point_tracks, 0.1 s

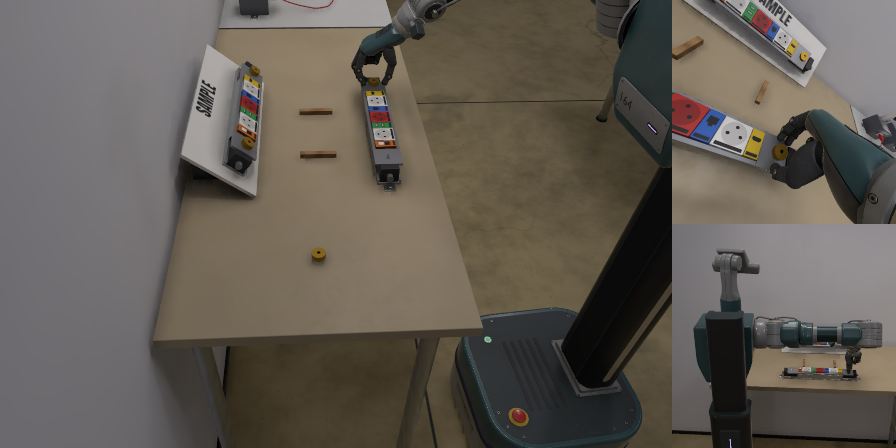R 94 -355 1340, -2 71 70, -99 -8 6, 36, tips 15 21 124, 24 72 125, 7 72 125, -10 41 66, -21 39 60. Base. Camera 744, 2 -71 -70
0: (376.5, 32.0, 1.256)
1: (384.4, 79.4, 1.338)
2: (361.8, 77.9, 1.342)
3: (0.015, 0.021, 0.124)
4: (0.024, 0.072, 0.125)
5: (0.007, 0.072, 0.125)
6: (-0.010, 0.041, 0.066)
7: (-0.021, 0.039, 0.060)
base: (0.000, 0.000, 0.000)

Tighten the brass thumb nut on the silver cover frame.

0: (376.4, 31.7, 1.256)
1: (384.3, 79.3, 1.338)
2: (361.9, 77.6, 1.342)
4: (0.024, 0.071, 0.125)
7: (-0.021, 0.039, 0.059)
